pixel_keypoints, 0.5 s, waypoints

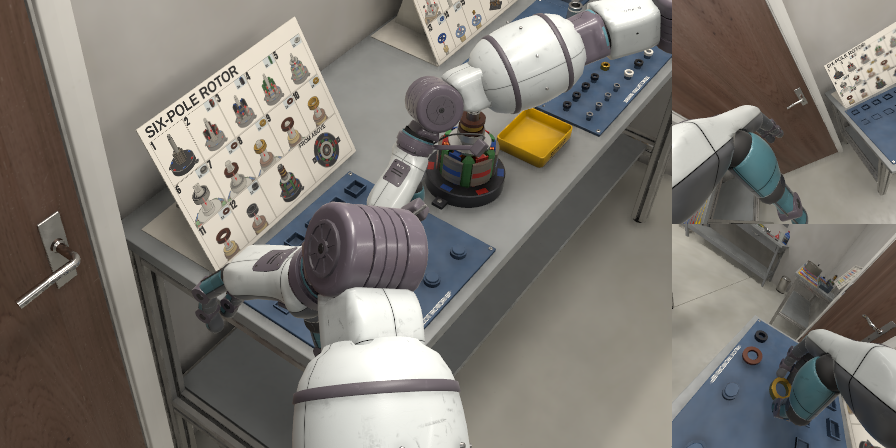R 99 29 1607, -1 70 72, -66 53 -53, 34, tips 21 29 153, 34 84 155, 9 84 155. L -64 122 1004, 0 70 72, 86 37 -36, 119, tips 21 14 152, 30 -130 154, 6 -130 154. Camera 1242, 0 -70 -72

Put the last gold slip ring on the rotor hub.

R579334458582409458567427462t501511498i499494499m499496498 L436557500m500500500
